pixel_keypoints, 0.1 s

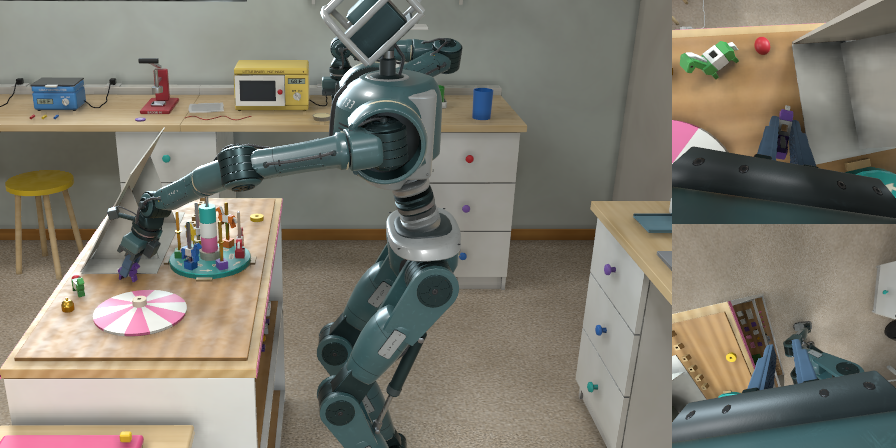R 14 -314 2380, 0 93 37, 100 -1 3, 24. L -512 112 1969, -44 75 48, 34 -36 87, 15. Base. Camera 887, 0 -93 -38

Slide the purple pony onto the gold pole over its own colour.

L311500495298552493291559496
